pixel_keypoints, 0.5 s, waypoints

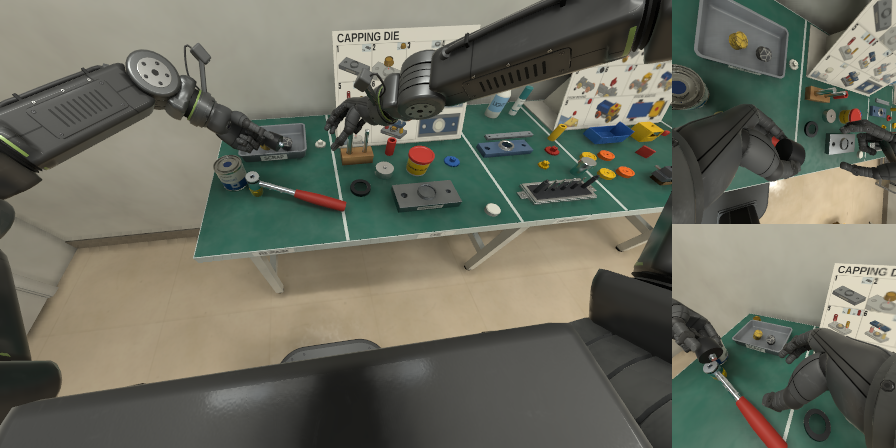R -6 -188 484, -62 53 57, -15 -80 59, 52, tips 13 7 105, 20 71 105, 5 72 105, -9 33 56, -18 32 50. L -136 -179 478, 92 38 6, 5 3 -100, 17, tips 12 -18 105, 12 -58 105, 5 -38 53, -8 -35 47, -18 -35 43. Base. Camera 491, 0 -55 -84

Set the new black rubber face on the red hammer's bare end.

R529308500499400521497368528t500499500i500500500m500500500r500500500l500500500 L379306455426372517429372483t502484496i502516495m500500500r500500500l500500500 B500500500
